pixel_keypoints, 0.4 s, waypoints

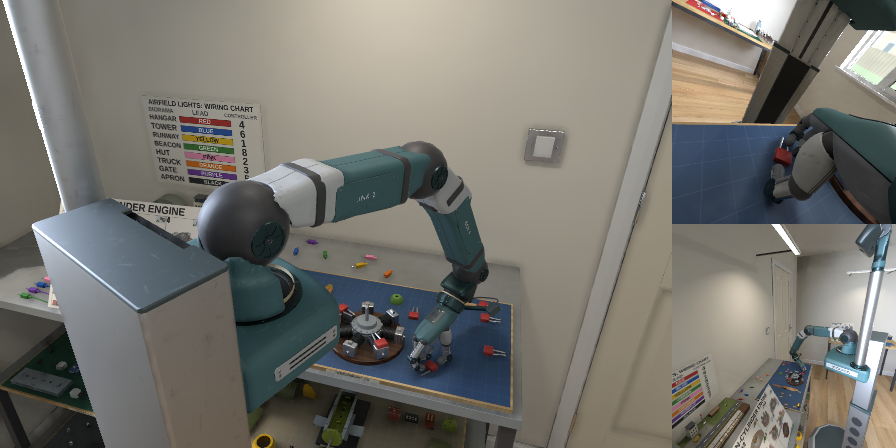R 206 316 1077, 1 97 23, -88 12 -45, 20, tips 17 22 107, 17 72 107, 6 43 74. Base. Camera 794, -1 -89 -47

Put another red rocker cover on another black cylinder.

R595638500599712499586717501t501505500i502491500m500501499 B500500500
